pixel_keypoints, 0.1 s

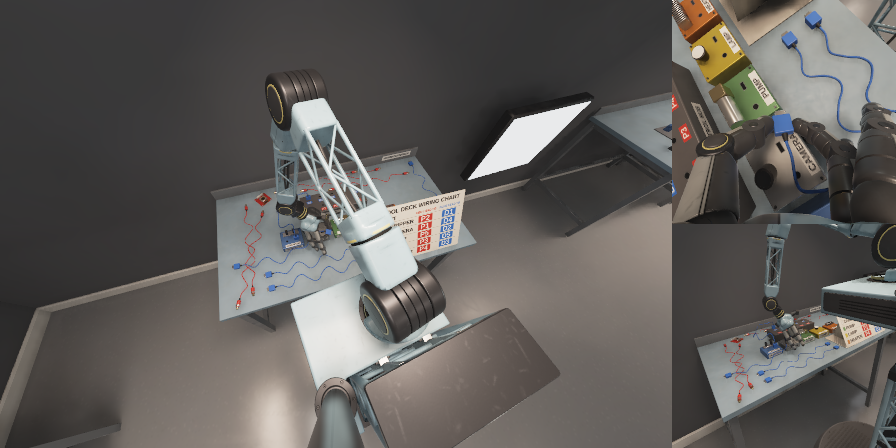R -45 37 1112, 56 45 69, -32 89 -32, 21, tips 0 -25 175, 30 107 171, 0 19 177, -30 94 176. Camera 1894, 0 -53 -85

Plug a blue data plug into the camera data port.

R477491494490505497489512502t500520492i500499500m500471487r500501500
